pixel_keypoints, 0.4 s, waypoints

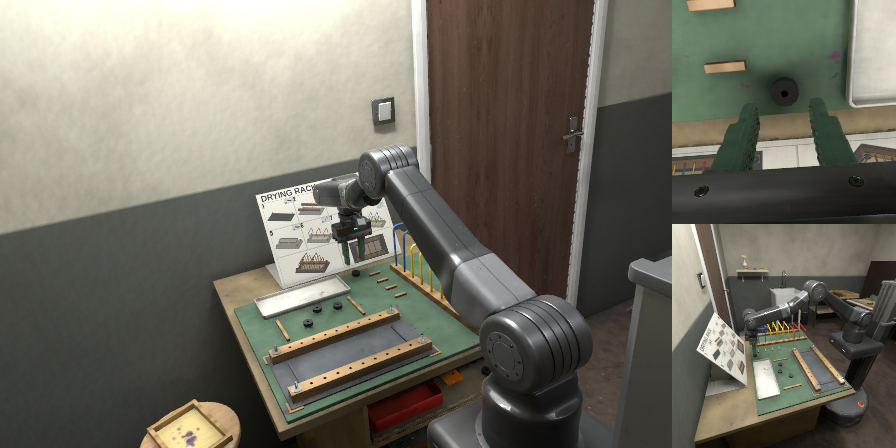R 56 105 1404, 10 92 37, -91 24 -35, 38. Base. Camera 690, -10 -92 -37

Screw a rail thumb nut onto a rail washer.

R515515510527565510510573510 B500500500
